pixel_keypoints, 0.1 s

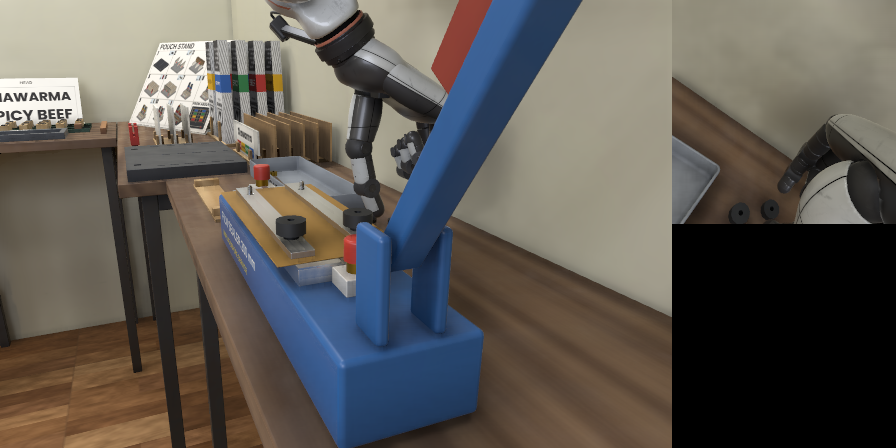R 76 -29 631, 0 95 30, 93 -11 35, 20, tips 21 38 177, 22 95 178, 9 62 105, -14 57 94, -30 56 85. Base. Camera 205, 0 -95 -31

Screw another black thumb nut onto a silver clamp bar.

R564320500546469501574464501t500500500i500499500m500500500r500500499l500500499 B500500500
